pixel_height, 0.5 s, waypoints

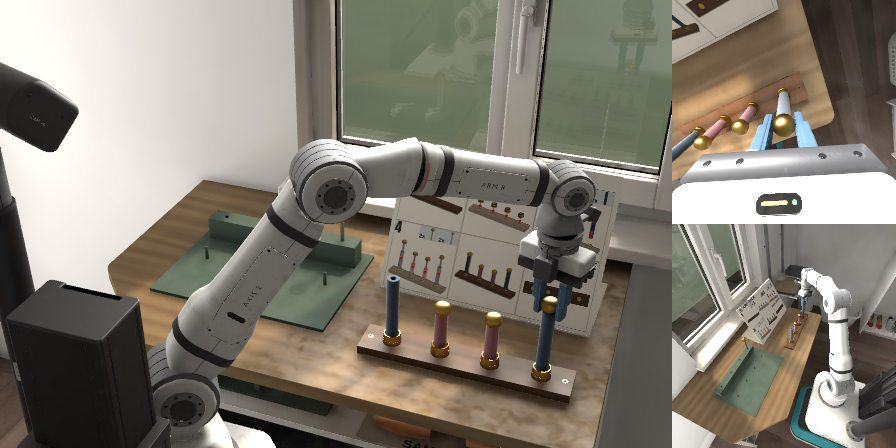R 341 875 1210, 0 100 0, 75 0 -66, 29. Base. Camera 1038, -1 51 86, 100 1 0

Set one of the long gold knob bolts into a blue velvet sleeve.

R549307163500500500516 B500500500
